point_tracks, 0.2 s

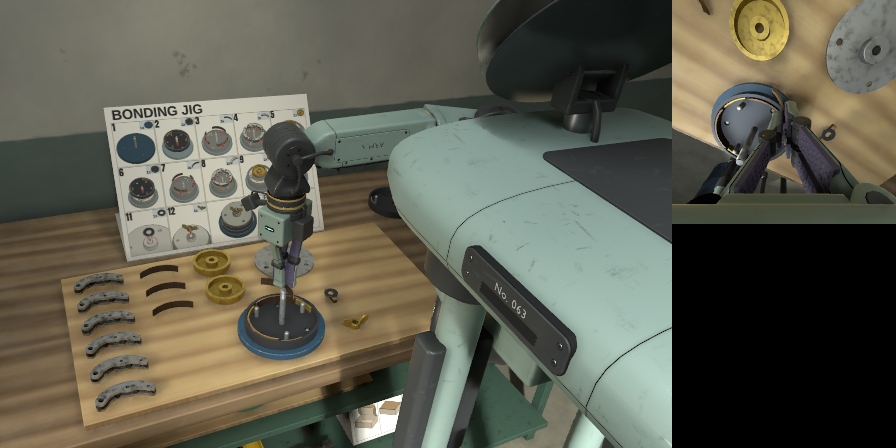R -94 93 1073, -9 85 52, 53 -40 74, 2. Base. Camera 726, 8 -85 -52
0: (284.2, 217.7, 1.010)
1: (277.5, 278.9, 1.065)
2: (284.8, 273.1, 1.081)
base: (0.000, 0.000, 0.000)

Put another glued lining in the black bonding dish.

0: (296.1, 217.9, 1.013)
1: (288.3, 278.3, 1.069)
2: (296.4, 273.8, 1.082)
